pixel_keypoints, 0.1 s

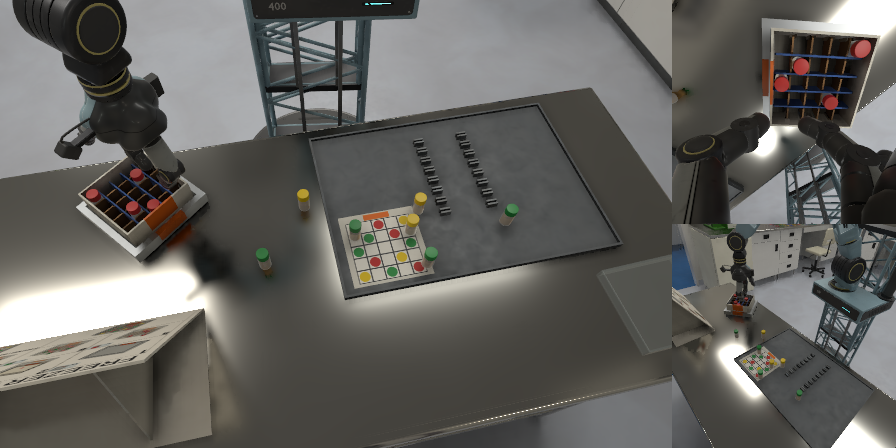R -296 -90 732, -3 50 87, -79 -54 28, 32, tips 0 -28 176, 30 123 158, 0 26 178, -30 120 161. Camera 1583, 0 -51 -86

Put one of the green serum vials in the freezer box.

R321369478358457479333430482t500500500i500500500m500500500r500505496
